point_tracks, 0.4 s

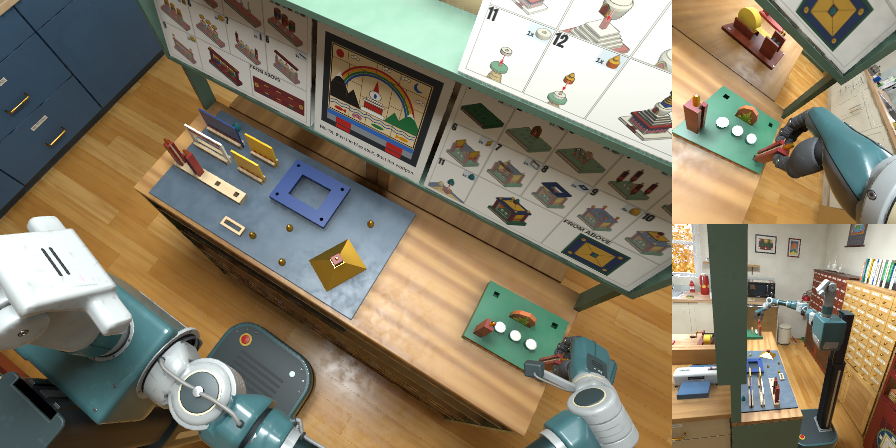R 439 268 825, 5 39 92, 55 -78 30, 15, tips 14 32 125, 23 61 125, 6 62 125, -10 43 56, -22 41 51. Base. Camera 1027, -5 -39 -92
0: (590.9, 354.2, 0.715)
1: (556.4, 368.2, 0.820)
2: (563.3, 352.6, 0.831)
3: (0.014, 0.032, 0.125)
4: (0.023, 0.061, 0.125)
5: (0.006, 0.062, 0.125)
6: (-0.010, 0.043, 0.056)
7: (-0.022, 0.041, 0.051)
base: (0.000, 0.000, 0.000)

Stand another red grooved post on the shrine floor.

0: (589.9, 353.7, 0.718)
1: (557.3, 364.6, 0.825)
2: (561.3, 355.6, 0.831)
3: (0.017, 0.053, 0.117)
4: (0.022, 0.051, 0.122)
5: (0.006, 0.053, 0.121)
6: (-0.010, 0.042, 0.056)
7: (-0.021, 0.041, 0.051)
